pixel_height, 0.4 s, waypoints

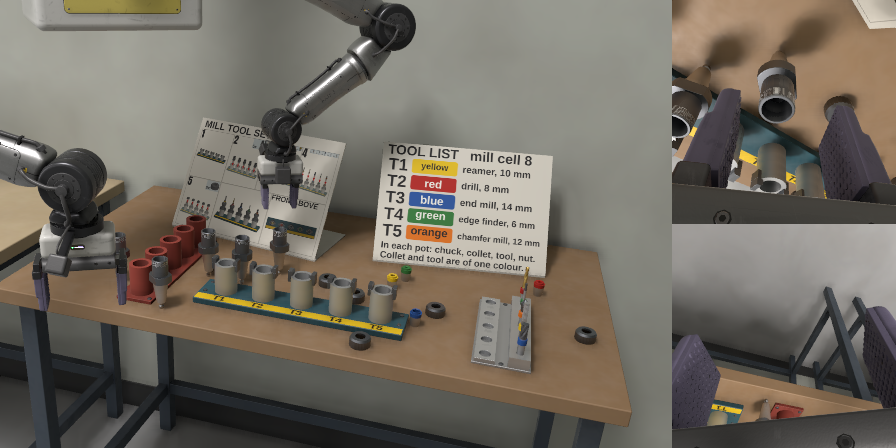R -332 496 893, 0 100 0, -96 0 -27, 94. L -96 566 1502, 0 100 0, 97 0 24, 53. Base. Camera 736, 2 38 93, 100 -6 0

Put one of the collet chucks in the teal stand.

R083294240 L277214137500500500500 B500500500
